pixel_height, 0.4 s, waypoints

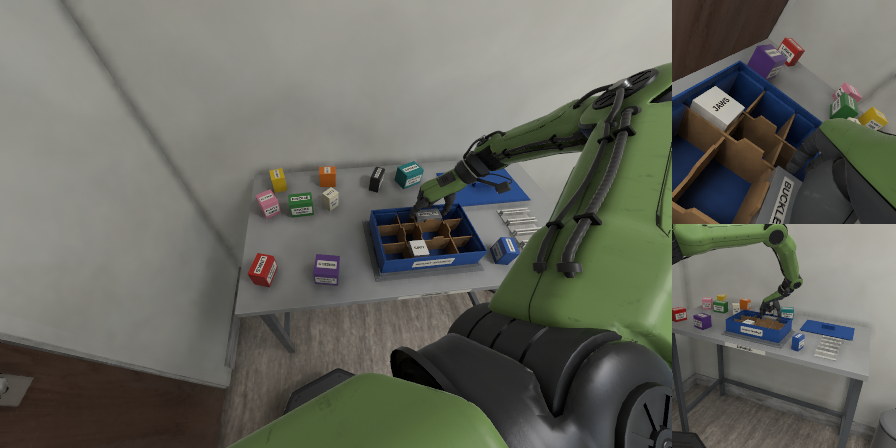R 269 538 457, 0 100 2, -99 0 -11, 55, tips 15 -1 124, 15 94 125, 6 44 74, -10 40 66. Base. Head -25 52. Camera 611, 0 79 61, 100 0 0

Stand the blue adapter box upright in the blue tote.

R430206104500500500499t500501500i500500500m500500500r500500500 B500500500
